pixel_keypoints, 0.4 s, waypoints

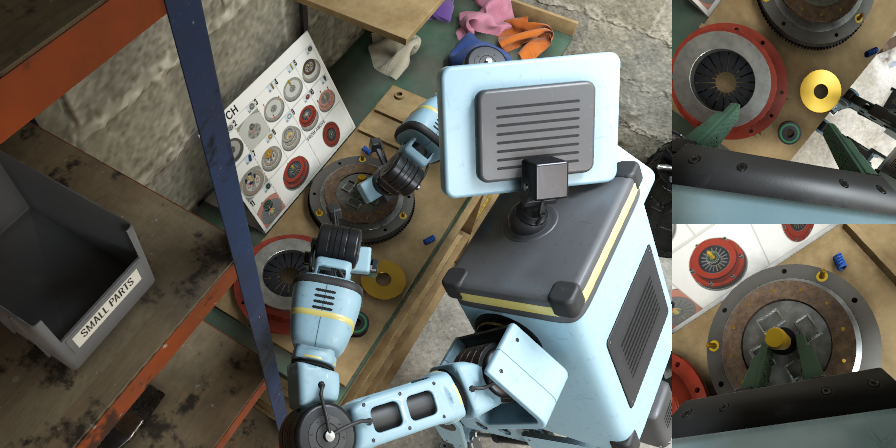R 68 -82 1467, -34 10 94, 80 -49 34, 31. L 12 92 1233, 4 26 96, 99 9 -6, 110. Base. Camera 1237, 0 -57 -82

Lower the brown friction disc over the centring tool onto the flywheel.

R547438502524453506530447499 L503547500
